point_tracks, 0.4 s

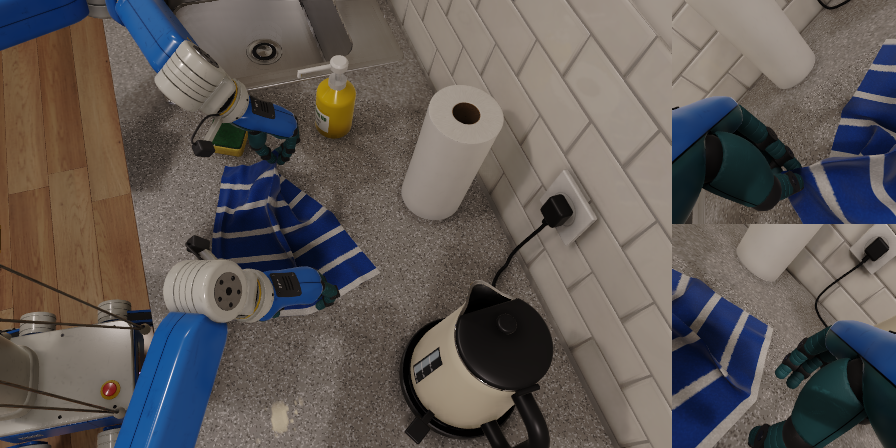R -59 121 799, -3 45 89, 94 -28 18, 52, tips 15 13 125, 21 81 126, 4 81 126. L -102 -113 898, -5 47 88, -97 18 -15, 0, tips 15 -41 123, 20 -55 126, 4 -52 123. Base. Camera 829, 7 -47 -88
0: (292.1, 274.1, 0.692)
1: (272.4, 311.0, 0.792)
2: (318.3, 296.2, 0.805)
3: (0.015, 0.013, 0.125)
4: (0.021, 0.081, 0.126)
5: (0.004, 0.081, 0.126)
10: (270.8, 109.5, 0.792)
11: (268.7, 156.9, 0.896)
12: (280.3, 155.0, 0.899)
13: (0.015, -0.041, 0.123)
14: (0.020, -0.055, 0.126)
15: (0.004, -0.052, 0.123)
base: (0.000, 0.000, 0.000)

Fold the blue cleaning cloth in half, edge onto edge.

0: (290.5, 275.6, 0.685)
1: (270.3, 312.8, 0.785)
2: (316.7, 297.8, 0.798)
4: (0.021, 0.081, 0.125)
10: (271.1, 95.3, 0.763)
11: (268.7, 145.9, 0.867)
12: (280.8, 144.0, 0.870)
13: (0.018, -0.060, 0.115)
14: (0.020, -0.039, 0.119)
15: (0.004, -0.048, 0.122)
